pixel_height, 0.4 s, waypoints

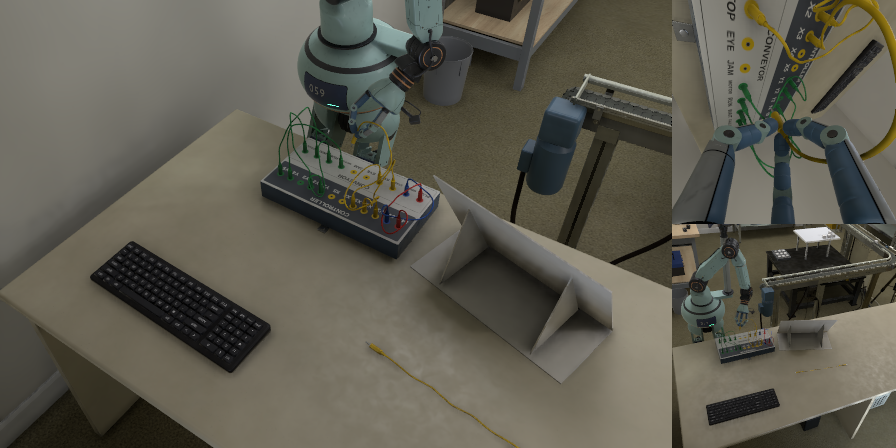R 47 959 1259, -64 71 -29, -51 -68 -53, 7, tips 0 -17 147, 10 2 144, -7 1 142. Base. Camera 1147, 0 71 70, 100 0 0

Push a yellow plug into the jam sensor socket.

R355149126489529503493t500502499i488497493m512497493
